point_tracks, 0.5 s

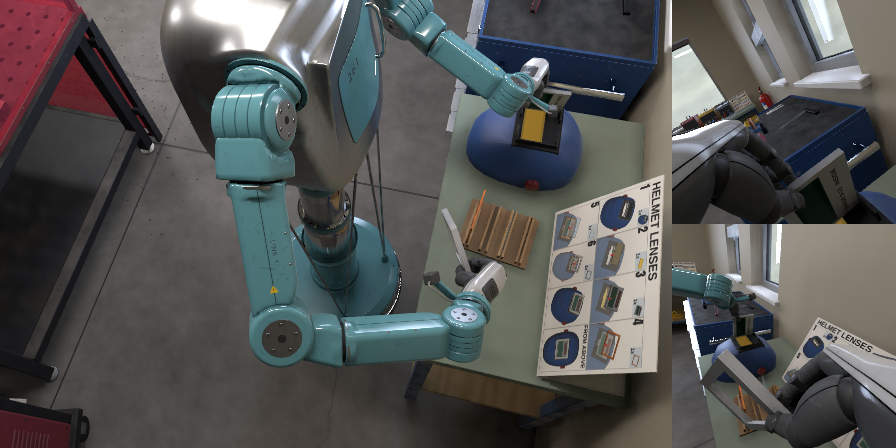R 244 83 1109, -20 -16 97, 90 -41 13, 0, tips 16 39 123, 21 52 125, 6 52 124. L 479 -315 1385, 41 22 88, -30 95 -10, 2, tips 16 -37 124, 21 -55 125, 3 -53 124. Base. Camera 2244, -6 -40 -91
0: (494.4, 283.2, 0.993)
1: (460.1, 269.2, 1.108)
2: (469.4, 264.7, 1.111)
3: (0.016, 0.039, 0.123)
4: (0.021, 0.052, 0.125)
5: (0.006, 0.052, 0.124)
10: (533.3, 65.2, 1.279)
11: (537.8, 93.0, 1.384)
12: (540.3, 84.3, 1.386)
13: (0.016, -0.037, 0.124)
14: (0.021, -0.055, 0.125)
15: (0.003, -0.053, 0.124)
base: (0.000, 0.000, 0.000)

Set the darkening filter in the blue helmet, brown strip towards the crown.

0: (494.5, 283.3, 0.993)
1: (460.1, 269.2, 1.108)
2: (469.4, 264.8, 1.111)
3: (0.021, 0.075, 0.102)
4: (0.019, 0.030, 0.113)
5: (0.005, 0.040, 0.118)
10: (533.3, 65.3, 1.279)
11: (537.6, 93.9, 1.384)
12: (540.6, 83.4, 1.386)
13: (0.016, -0.034, 0.125)
14: (0.021, -0.058, 0.125)
15: (0.003, -0.056, 0.125)
